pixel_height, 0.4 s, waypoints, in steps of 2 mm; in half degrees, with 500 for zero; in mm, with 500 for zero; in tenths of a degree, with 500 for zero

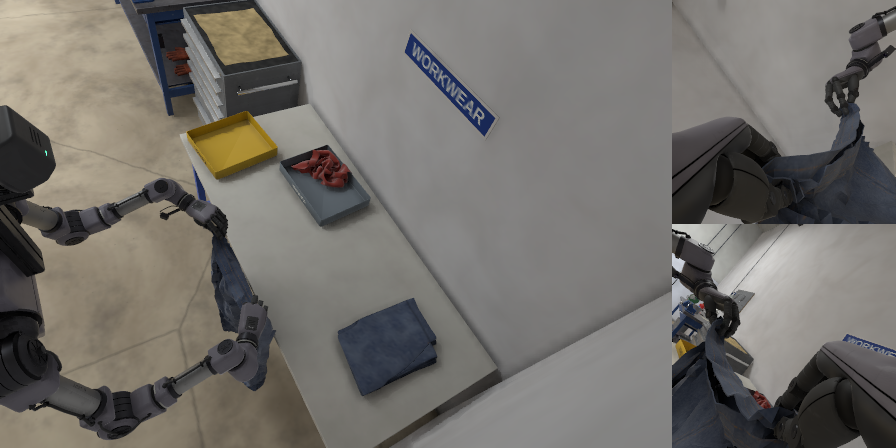R -73 1279 542, 5 77 64, 7 -64 76, 0, tips 11 43 123, 21 50 125, 5 57 124, -11 49 122, -29 50 109. L -219 1279 802, 56 77 -31, -67 64 38, 0, tips 12 -50 122, 22 -63 125, 5 -64 126, -12 -57 121, -30 -58 109. Base. Camera 2415, 13 81 57, 99 -16 0

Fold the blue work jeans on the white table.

R248318526492497501500t509531482i498478489m500495497r500500500l500500500 L216248526504506507500t508472483i498520492m500512495r500500500l500499500 B500500500
